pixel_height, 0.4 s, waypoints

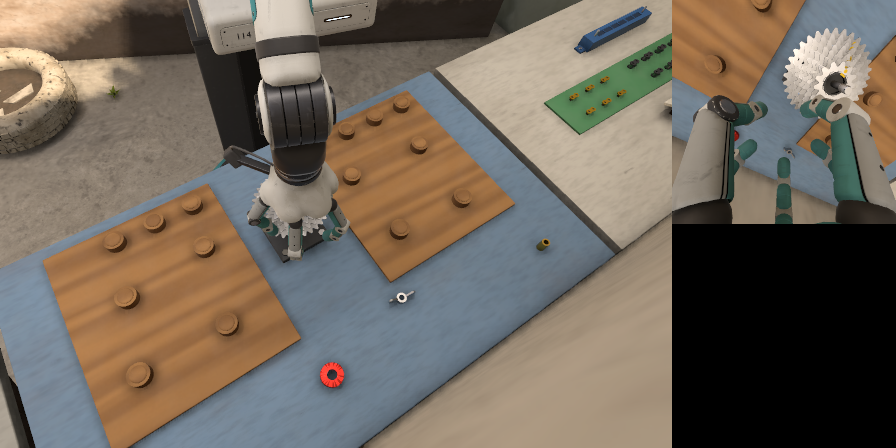R -25 586 316, 0 100 1, 97 0 23, 72, tips 0 -44 147, 42 -14 147, 26 35 147, -26 35 147, -42 -14 147. Base. Camera 770, 4 88 47, 100 -5 0

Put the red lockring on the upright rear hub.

R321313112499454500499t500500500i500500500m500501500r500500500l500501500 B500500500
